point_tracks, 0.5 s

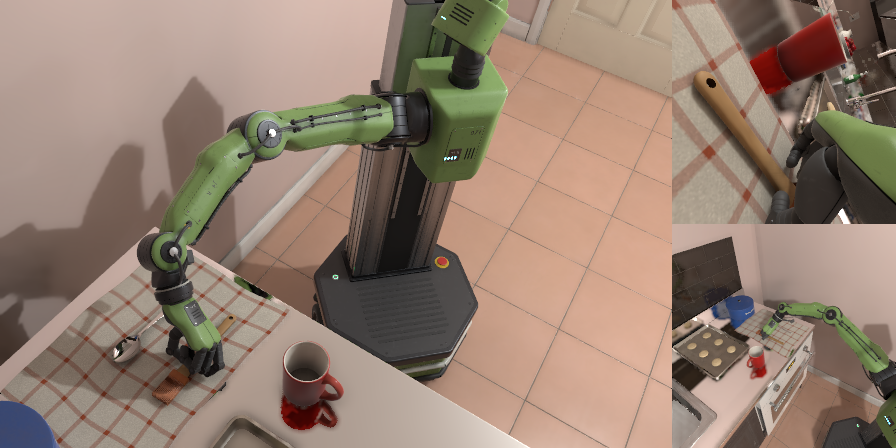R -261 258 1189, -32 86 39, 85 44 -28, 17, tips 17 24 106, 17 70 108, 6 43 74, -10 40 66. Camera 2000, 9 -64 -76
0: (204.8, 313.3, 1.142)
1: (180.5, 362.5, 1.194)
2: (196.9, 373.0, 1.184)
3: (0.017, 0.024, 0.106)
4: (0.017, 0.070, 0.108)
5: (0.006, 0.043, 0.074)
6: (-0.010, 0.040, 0.066)

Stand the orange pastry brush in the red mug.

0: (205.6, 314.5, 1.147)
1: (182.2, 364.6, 1.197)
2: (196.1, 373.4, 1.189)
3: (0.017, 0.028, 0.106)
4: (0.017, 0.065, 0.108)
5: (0.006, 0.043, 0.075)
